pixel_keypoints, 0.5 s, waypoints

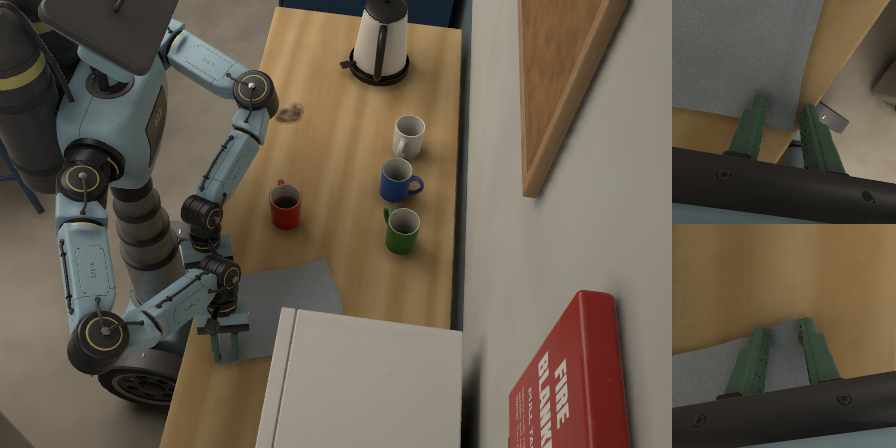R -245 292 1623, 0 90 43, -99 6 -12, 29. L -295 140 1725, -1 78 62, -97 15 -20, 30. Camera 2393, 5 -56 -82

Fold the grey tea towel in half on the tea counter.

R391625502401693502388694503 L375528503374588504386585501
